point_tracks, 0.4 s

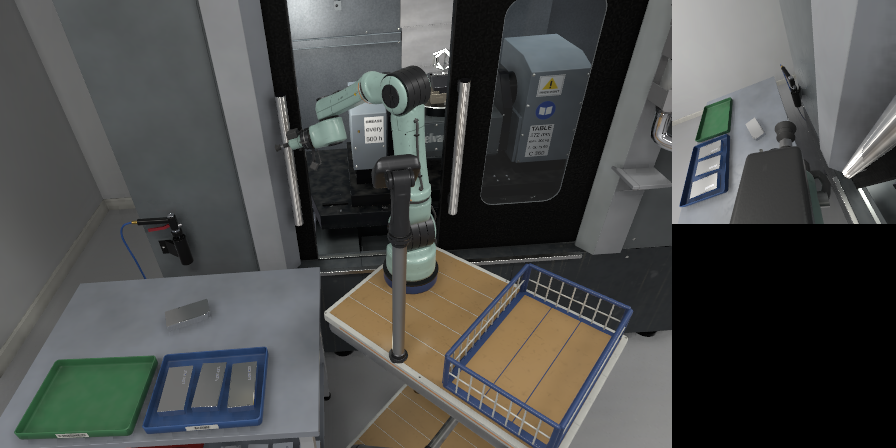R -196 -249 1525, -93 21 30, 13 -57 81, 40. Camera 1208, -7 -80 -60
0: (308.8, 137.5, 1.489)
1: (273.3, 151.2, 1.501)
2: (277.6, 143.3, 1.550)

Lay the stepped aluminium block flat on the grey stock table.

0: (301.8, 144.1, 1.476)
1: (270.3, 166.8, 1.475)
2: (271.0, 159.2, 1.526)
